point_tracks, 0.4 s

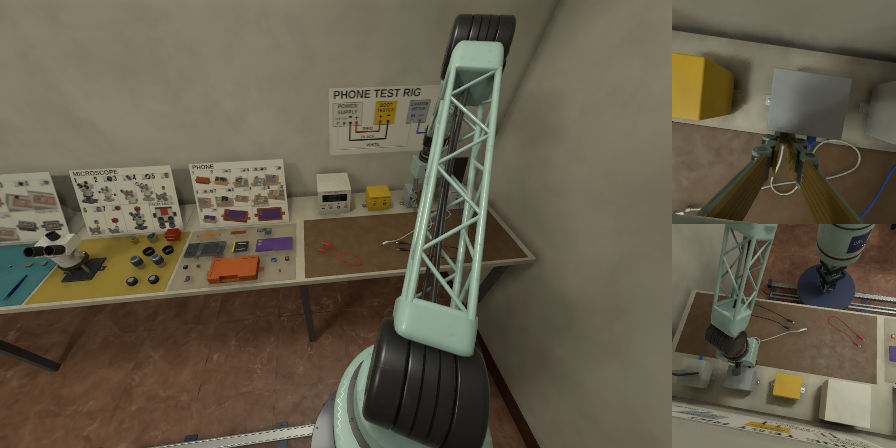R 404 -111 1223, 0 72 69, 99 -8 8, 12. Base. Camera 830, 0 -72 -69
0: (421.3, 180.8, 1.140)
1: (412.3, 201.1, 1.222)
2: (418.5, 200.7, 1.224)
base: (0.000, 0.000, 0.000)

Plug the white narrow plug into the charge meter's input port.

0: (420.6, 179.8, 1.146)
1: (412.1, 200.0, 1.228)
2: (417.3, 199.6, 1.231)
